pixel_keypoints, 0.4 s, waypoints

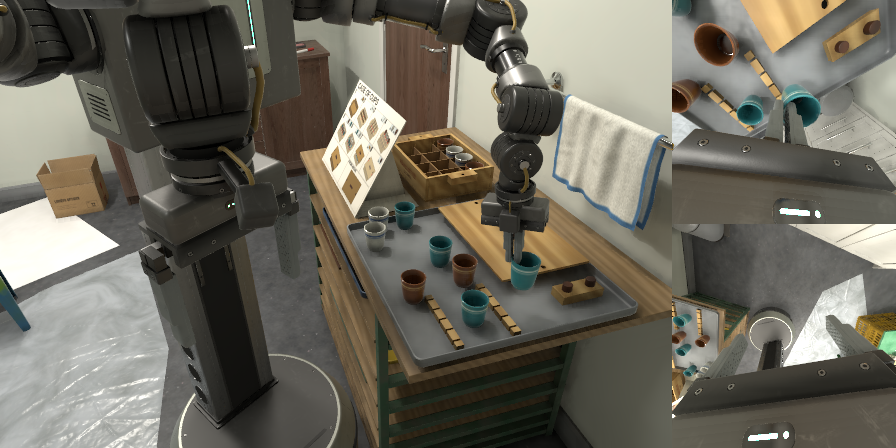R -88 65 450, 6 85 53, -70 42 -58, 110. L 344 61 945, 15 86 48, 85 13 -52, 5. Base. Camera 718, -7 -85 -53

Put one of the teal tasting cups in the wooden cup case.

R379431500 L668422549672504548663502544
